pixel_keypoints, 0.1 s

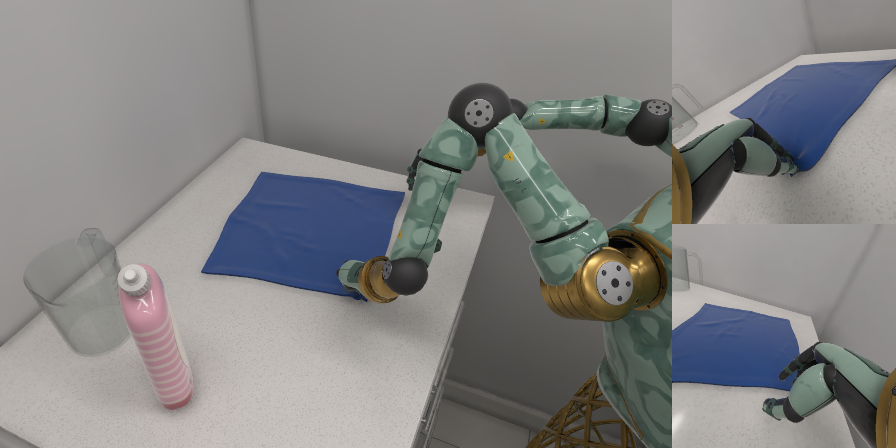R 161 -65 945, -31 91 29, -75 -42 51, 18, tips 13 18 104, 13 61 105, 5 37 62. L 48 112 831, 20 52 83, 85 33 -41, 0, tips 13 -35 105, 13 -47 106, 6 -38 53. Camera 632, -1 -77 -64

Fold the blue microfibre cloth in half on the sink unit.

R607356501591452502577442499t500500500i500500500m500500500 L511559483531613484520606485t507455470i511544467m500500500
